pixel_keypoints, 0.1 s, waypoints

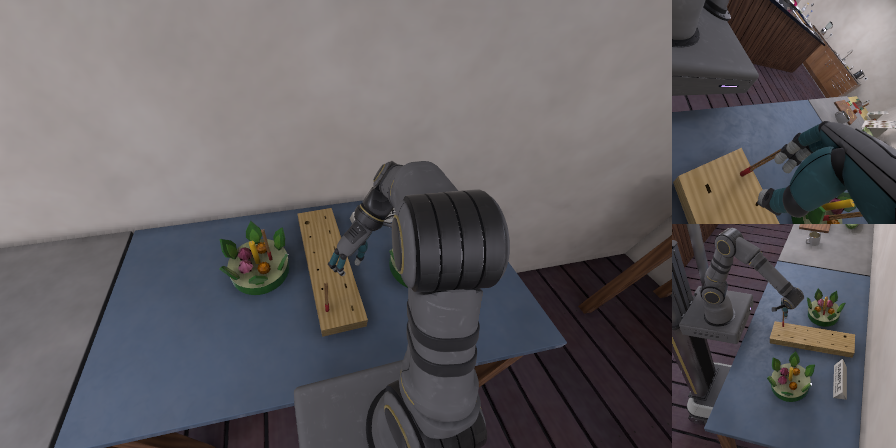R 31 95 655, 0 68 74, -83 41 -37, 31, tips 13 17 105, 18 62 106, 3 61 105. Base. Camera 745, 0 -68 -73

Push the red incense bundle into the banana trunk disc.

R489530469498571475482589472t500500500i500500500m500500500 B501500500
